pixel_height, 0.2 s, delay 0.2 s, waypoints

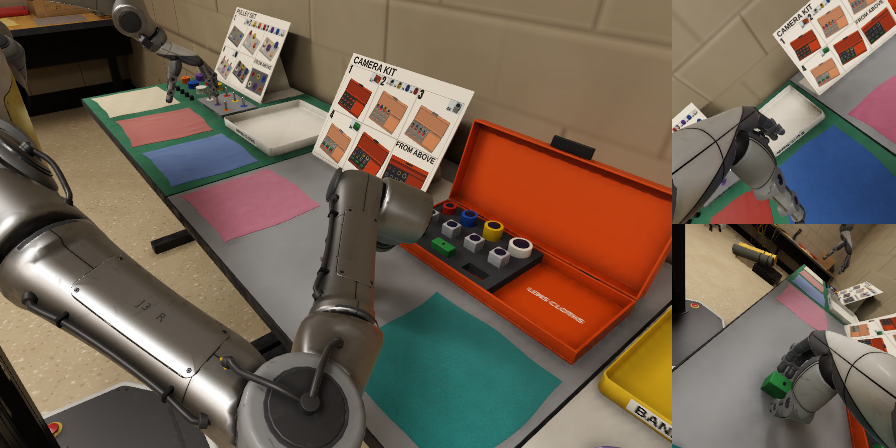R 17 550 625, 0 100 0, -56 0 83, 41, tips 14 22 134, 26 79 135, 7 79 135, -11 43 71. L -388 406 1228, 0 100 0, -85 0 -53, 104, tips 9 10 133, 25 -112 135, 6 -113 135, -11 -113 131. Base. Camera 585, 0 56 83, 100 0 0

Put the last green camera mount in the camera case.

R345284034501500501494t501504500i500497500m500497500r500500500 L192094179500500500500 B500500500
